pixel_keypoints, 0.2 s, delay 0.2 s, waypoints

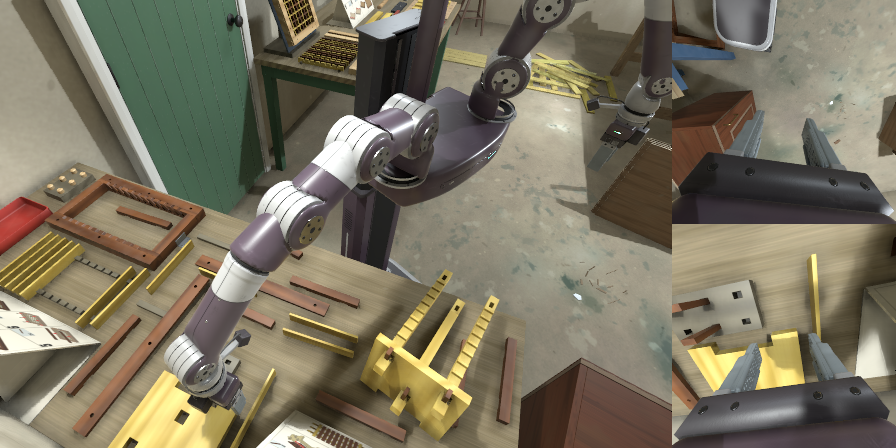R -231 357 713, -2 66 75, 92 31 -24, 67. L 708 -171 930, -1 66 75, 75 -49 44, 54. Base. Camera 845, 2 -66 -75

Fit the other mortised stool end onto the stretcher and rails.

R377738535373751531408777532 L790345500767395500755412500 B500500501
